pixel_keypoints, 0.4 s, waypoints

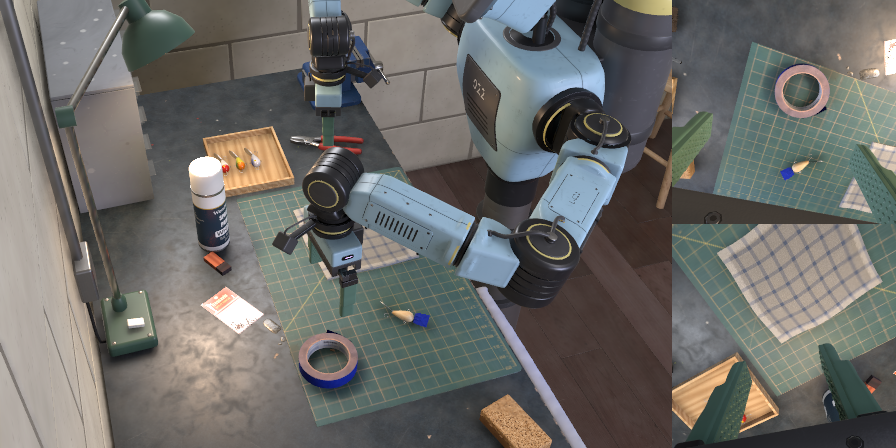R -15 -184 1624, -1 72 69, 0 69 -72, 55. L -8 90 1296, -2 73 69, -40 -63 66, 110. Camera 1223, 1 -73 -69

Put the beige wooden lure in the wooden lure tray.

R524358476523415477519452476 L521586431499624437540718433
